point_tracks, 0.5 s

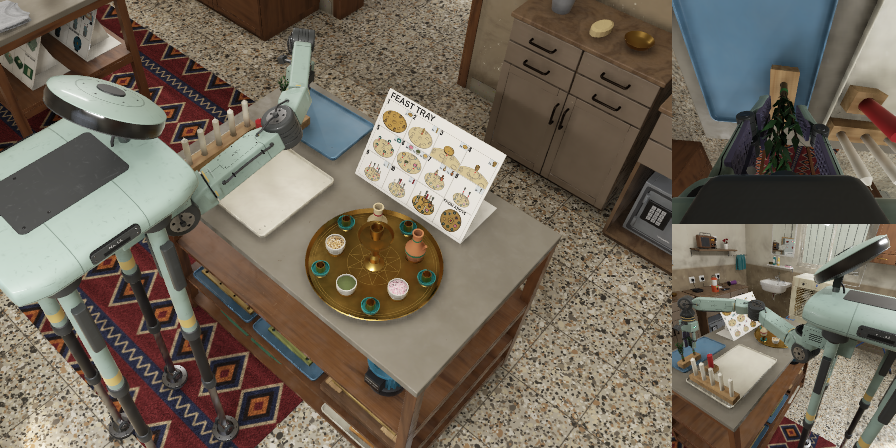R -128 -418 2221, -12 57 82, -58 63 -52, 36. Base. Camera 2377, 1 -63 -78
0: (299.2, 70.2, 2.123)
1: (301.5, 92.8, 2.236)
2: (291.2, 101.8, 2.207)
base: (0.000, 0.000, 0.000)

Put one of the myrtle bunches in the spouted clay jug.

0: (299.9, 53.1, 2.060)
1: (301.7, 78.0, 2.171)
2: (292.5, 85.4, 2.147)
